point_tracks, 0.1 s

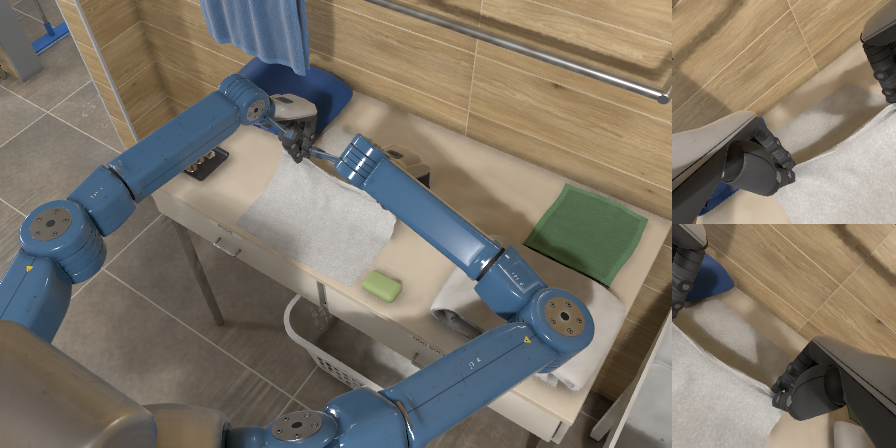R 120 -57 1425, 7 61 79, 58 -67 46, 0, tips 21 55 178, 32 72 179, 6 70 177, -18 70 173, -40 73 155. L -83 -168 1511, 5 62 78, -58 66 -48, 0, tips 21 -56 177, 31 -74 179, 5 -71 177, -18 -70 173, -39 -73 155. Camera 2051, -7 -62 -79
0: (388.4, 160.8, 1.330)
1: (386.0, 200.4, 1.421)
2: (390.8, 194.6, 1.430)
3: (0.021, 0.055, 0.178)
4: (0.032, 0.072, 0.179)
5: (0.006, 0.070, 0.177)
6: (-0.018, 0.070, 0.173)
7: (-0.040, 0.073, 0.155)
10: (294.6, 113.9, 1.417)
11: (297.3, 154.5, 1.506)
12: (302.4, 149.5, 1.515)
13: (0.021, -0.056, 0.177)
14: (0.031, -0.074, 0.179)
15: (0.005, -0.071, 0.177)
16: (-0.018, -0.070, 0.173)
17: (-0.039, -0.073, 0.155)

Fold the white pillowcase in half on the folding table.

0: (387.6, 160.0, 1.326)
1: (385.3, 199.7, 1.416)
2: (390.2, 193.8, 1.426)
3: (0.025, 0.089, 0.164)
4: (0.028, 0.054, 0.171)
5: (0.007, 0.065, 0.173)
7: (-0.039, 0.073, 0.155)
10: (293.6, 112.9, 1.412)
11: (296.4, 153.7, 1.501)
12: (301.5, 148.6, 1.511)
13: (0.023, -0.078, 0.170)
14: (0.028, -0.059, 0.174)
15: (0.006, -0.068, 0.175)
